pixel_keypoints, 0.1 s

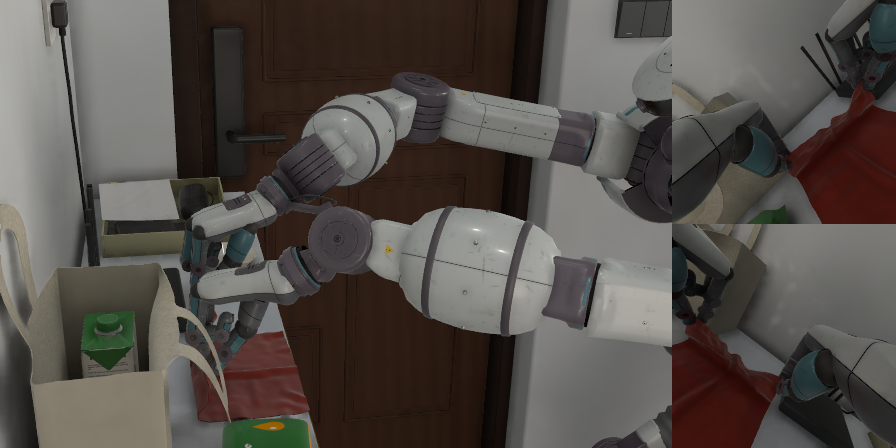R -204 100 1436, -33 91 23, -87 -20 -45, 0, tips 21 50 154, 25 66 156, 9 56 78. L -166 178 1250, -32 90 28, 95 32 5, 0, tips 22 -49 154, 26 -68 156, 9 -56 78. Camera 1679, 1 -93 -37

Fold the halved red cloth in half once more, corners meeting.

R410490505391599505377594503t502520492i503480492m500499500 L426585500403705503389698502t502478492i502521492m500500501
